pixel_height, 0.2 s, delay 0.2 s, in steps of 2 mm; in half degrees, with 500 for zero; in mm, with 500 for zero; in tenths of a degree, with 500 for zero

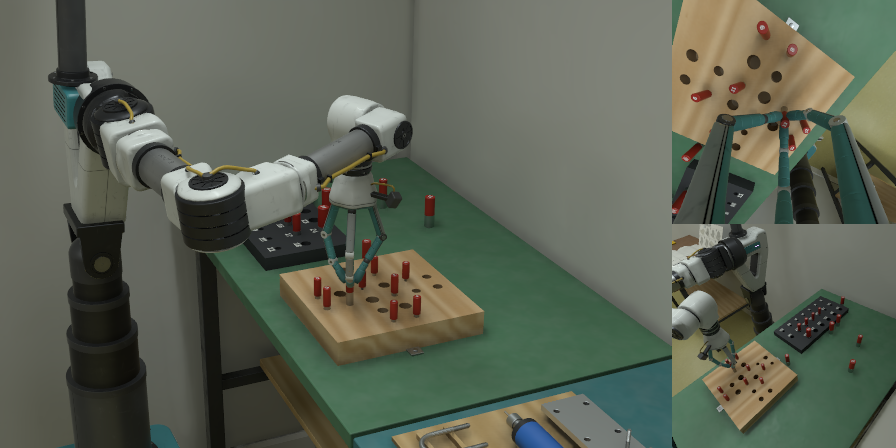R 24 864 1730, -2 100 -1, -90 -3 -42, 8, tips 0 -9 198, 9 6 199, -11 6 199. Base. Camera 1819, 0 40 92, 100 0 0

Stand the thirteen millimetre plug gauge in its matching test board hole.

R350279476500500500492t499506498i481496493m520493492 B500500500
